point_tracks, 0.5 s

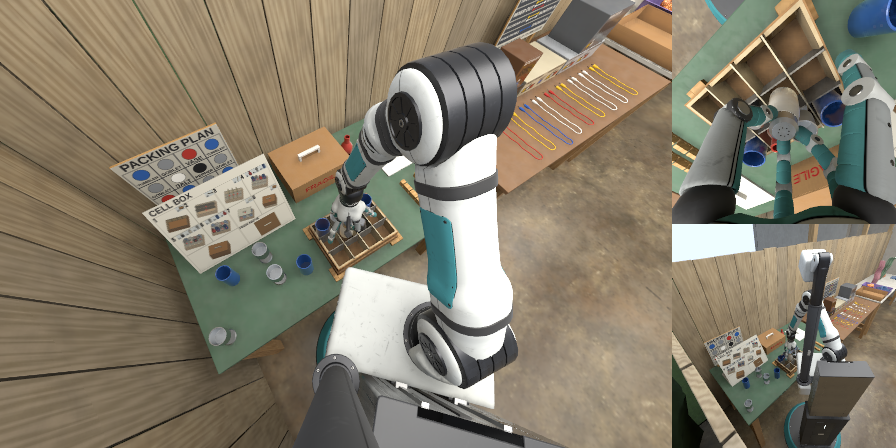R 40 -9 894, 0 43 90, -55 -76 36, 28, tips 0 -26 146, 89 -29 145, 12 17 146, -11 15 147, -95 -31 143. Base. Camera 965, 0 -43 -90
0: (348.0, 203.3, 0.786)
1: (350.1, 225.4, 0.885)
2: (342.5, 215.3, 0.902)
3: (0.000, -0.026, 0.146)
4: (0.089, -0.029, 0.145)
5: (0.012, 0.017, 0.146)
6: (-0.011, 0.015, 0.147)
7: (-0.095, -0.031, 0.143)
base: (0.000, 0.000, 0.000)

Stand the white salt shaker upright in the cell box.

0: (347.5, 205.3, 0.796)
1: (348.5, 225.3, 0.899)
2: (343.3, 218.4, 0.910)
3: (0.000, -0.012, 0.140)
5: (0.006, 0.008, 0.141)
6: (-0.005, 0.006, 0.141)
7: (-0.099, -0.033, 0.140)
